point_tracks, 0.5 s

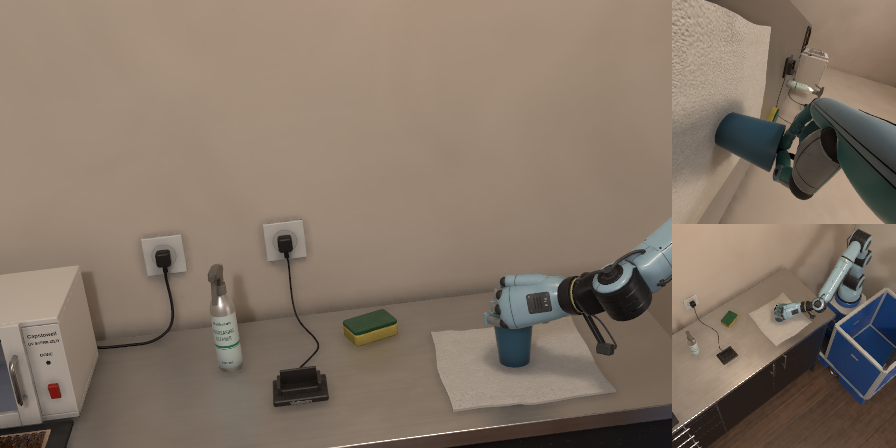R 311 157 1780, -14 5 99, -97 17 -15, 0, tips 21 42 127, 23 65 130, 8 54 75, -12 51 67, -26 50 61. Camera 921, -10 -93 -36
0: (527.6, 311.9, 1.662)
1: (510.5, 308.0, 1.782)
2: (500.1, 310.0, 1.779)
3: (0.021, 0.042, 0.127)
4: (0.023, 0.065, 0.130)
5: (0.008, 0.054, 0.075)
6: (-0.012, 0.051, 0.067)
7: (-0.026, 0.050, 0.061)

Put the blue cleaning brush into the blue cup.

0: (528.0, 309.8, 1.660)
1: (511.8, 305.8, 1.781)
2: (499.4, 308.2, 1.777)
3: (0.021, 0.038, 0.127)
4: (0.022, 0.070, 0.130)
5: (0.008, 0.053, 0.077)
7: (-0.026, 0.050, 0.062)
